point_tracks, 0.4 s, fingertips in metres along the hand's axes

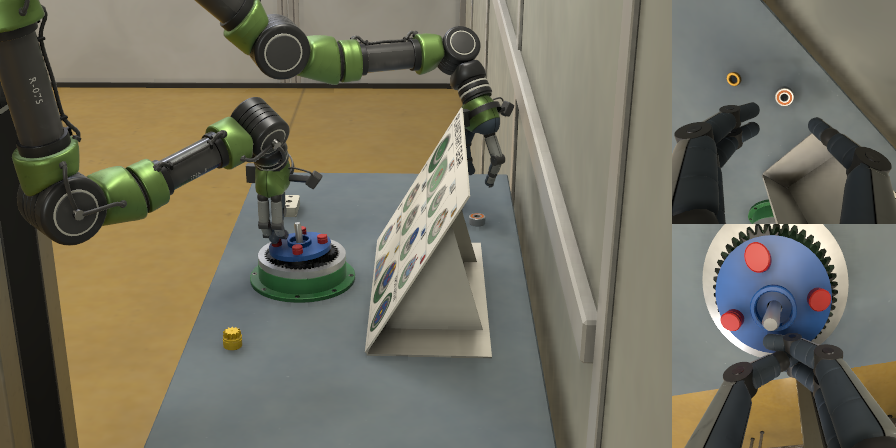R -103 23 1910, 2 92 40, -20 40 -90, 0, tips 0 14 134, 12 -11 138, -12 -11 139. L 270 -96 2105, 2 92 40, 54 32 -78, 51, tips 0 35 145, 12 -34 146, -12 -33 147. Base. Camera 852, -2 -92 -39
0: (272.1, 171.5, 1.862)
1: (276.7, 234.0, 1.919)
2: (273.9, 238.7, 1.901)
3 thumb: (0.000, 0.014, 0.134)
4 index: (0.012, -0.011, 0.138)
5 middle: (-0.012, -0.011, 0.139)
10: (478.6, 112.1, 2.058)
11: (488.9, 177.8, 2.078)
12: (465.1, 167.1, 2.133)
13 thumb: (0.000, 0.035, 0.145)
14 index: (0.012, -0.034, 0.146)
15 middle: (-0.012, -0.033, 0.147)
base: (0.000, 0.000, 0.000)

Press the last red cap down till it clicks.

0: (273.9, 168.9, 1.859)
1: (278.0, 231.7, 1.916)
2: (275.2, 236.5, 1.897)
3 thumb: (0.000, -0.004, 0.145)
4 index: (0.012, 0.003, 0.146)
5 middle: (-0.012, 0.003, 0.146)
10: (479.6, 112.8, 2.059)
11: (489.9, 178.5, 2.079)
12: (465.8, 167.7, 2.134)
13 thumb: (0.000, 0.034, 0.145)
15 middle: (-0.012, -0.034, 0.147)
